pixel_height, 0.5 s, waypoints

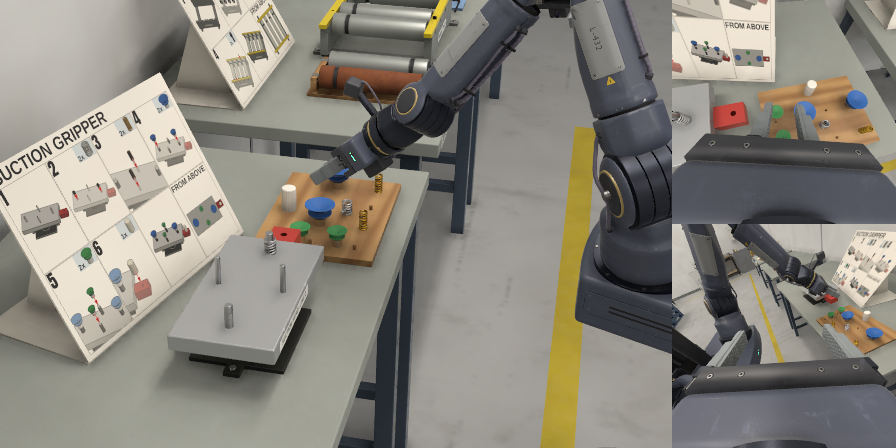R 352 631 1831, -43 27 -86, -85 20 49, 110. L -10 805 1599, -65 65 38, 51 0 86, 32. Camera 951, 0 49 87, 100 -1 0

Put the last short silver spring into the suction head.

R539019320 L348177083500527501500
